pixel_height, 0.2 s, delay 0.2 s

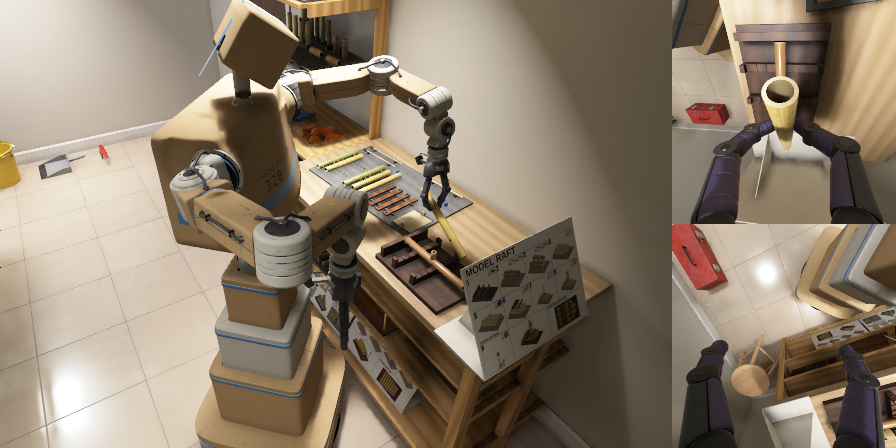R 13 806 709, -5 100 -3, -13 3 99, 126, tips 0 -74 146, 0 74 147. L 302 782 1133, 3 97 -24, 83 11 55, 18, tips 0 18 146, 0 -17 146. Base. Camera 1010, 0 60 80, 100 -1 0

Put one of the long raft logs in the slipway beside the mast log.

R338317204t500500500i500500500 L431218175500500499485t500477488i500533482
